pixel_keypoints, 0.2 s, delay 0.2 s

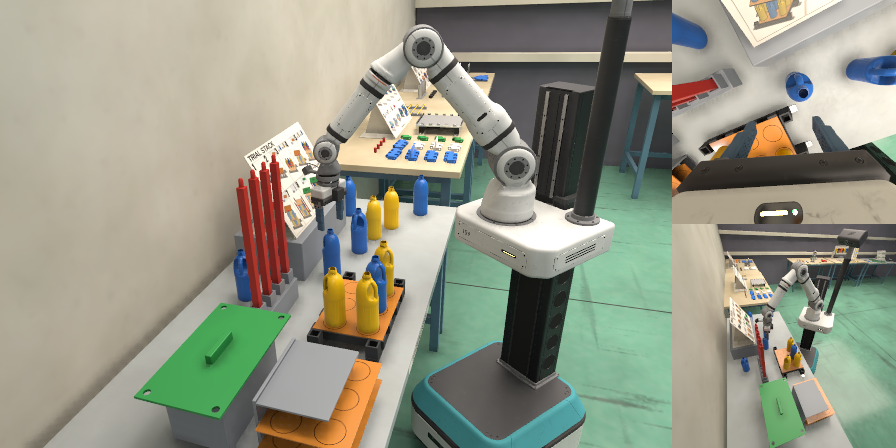R -16 -9 1512, 5 90 43, 62 -37 70, 80. Base. Camera 868, -5 -90 -43

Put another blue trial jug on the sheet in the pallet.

R492441535482504535504487532 B500500500
